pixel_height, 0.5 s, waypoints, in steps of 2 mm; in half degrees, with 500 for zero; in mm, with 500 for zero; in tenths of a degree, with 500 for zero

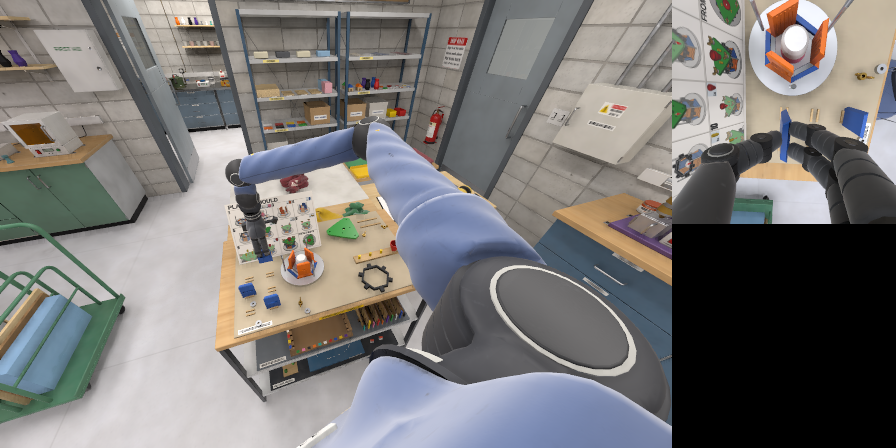R -310 705 653, -1 100 0, 30 1 -95, 5, tips 0 -13 176, 15 15 178, -15 14 178. Base. Camera 1753, 0 65 76, 100 0 0

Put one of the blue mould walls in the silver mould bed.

R274240549496559501495t500512494i500489496m500490496 B500500500
